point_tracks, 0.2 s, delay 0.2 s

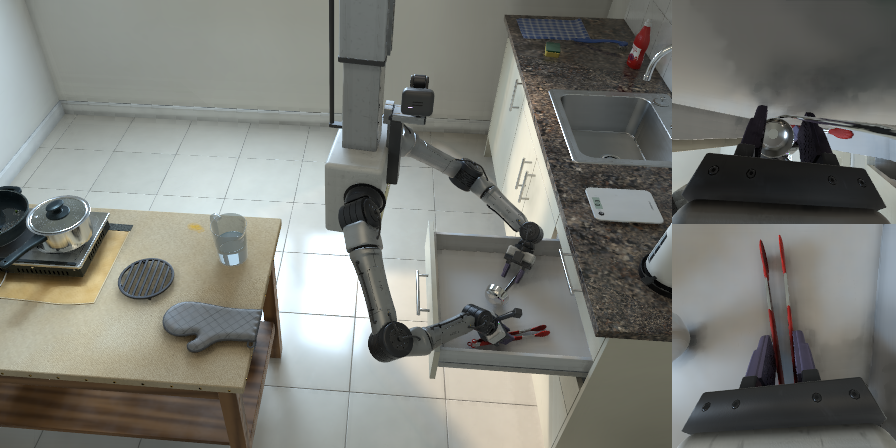R 551 362 1960, 69 42 59, 22 66 -72, 24. L 626 189 2155, -41 91 5, 81 39 -43, 40. Base. Camera 2231, 0 -74 -67
0: (484.6, 322.6, 1.889)
1: (501.8, 329.2, 1.976)
2: (507.5, 339.9, 1.944)
10: (524.2, 245.5, 2.149)
11: (517.9, 279.6, 2.142)
12: (502.1, 272.4, 2.168)
base: (0.000, 0.000, 0.000)

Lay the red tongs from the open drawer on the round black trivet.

0: (484.5, 322.6, 1.889)
1: (502.9, 331.3, 1.969)
2: (506.3, 337.7, 1.950)
10: (519.8, 242.2, 2.162)
11: (513.4, 276.1, 2.155)
12: (497.8, 269.0, 2.181)
